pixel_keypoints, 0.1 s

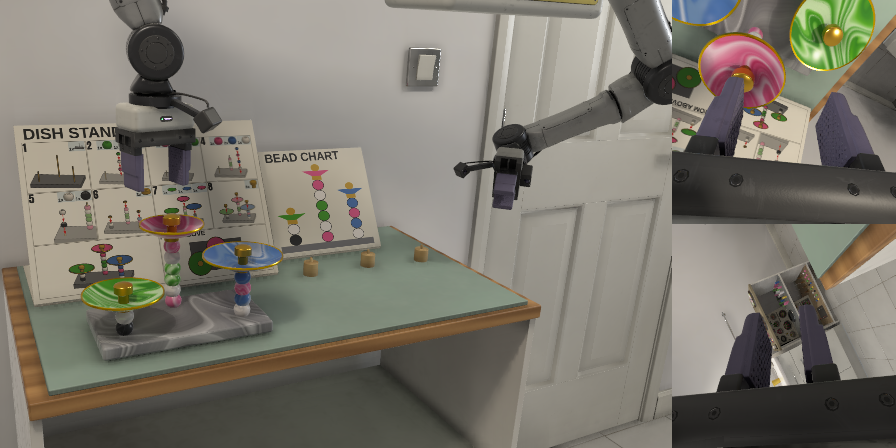R 333 -55 1386, -28 66 -70, 8 74 66, 26. L -252 -65 979, -6 96 28, -71 16 -69, 60. Base. Camera 1304, 5 -96 -29

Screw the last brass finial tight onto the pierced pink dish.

done
